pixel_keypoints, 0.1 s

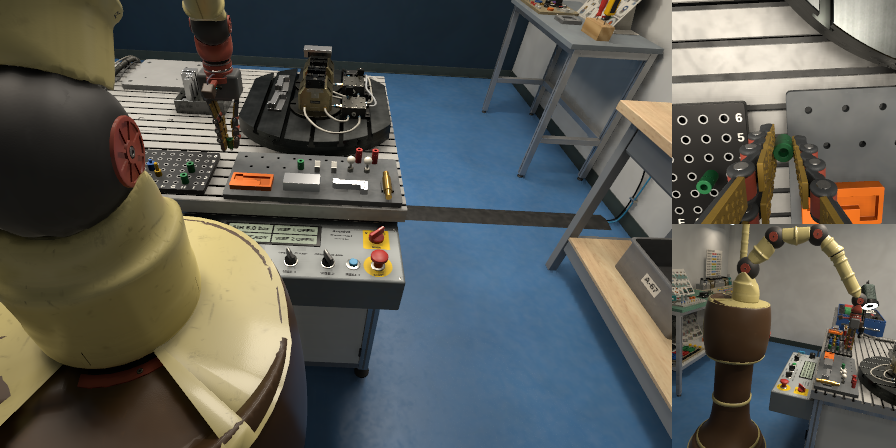R -275 -218 1003, -4 74 67, 100 4 0, 16. Base. Camera 1505, 4 -74 -67

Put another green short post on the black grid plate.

R368304507372370506380370506 B500500500
